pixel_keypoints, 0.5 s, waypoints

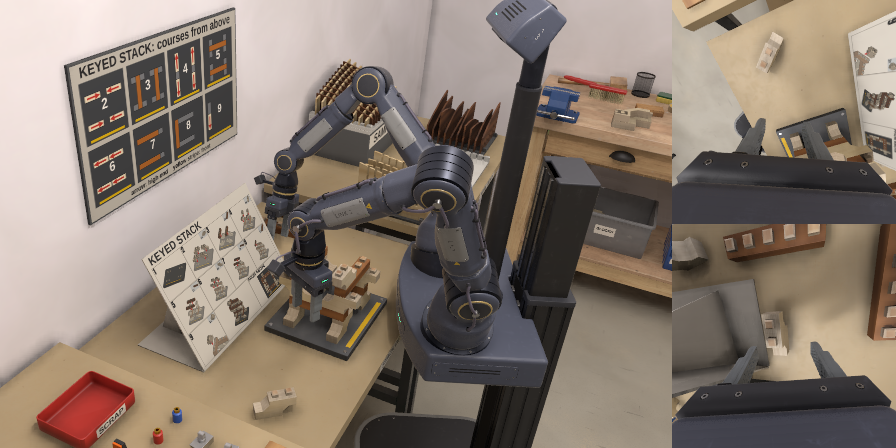R -167 33 1908, -17 94 31, 42 -22 88, 75. L -65 181 1437, -6 85 52, -63 -43 64, 52. Base. Camera 1105, 6 -85 -52

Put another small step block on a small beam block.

R447462502 L435671479431719485438755476 B500500500
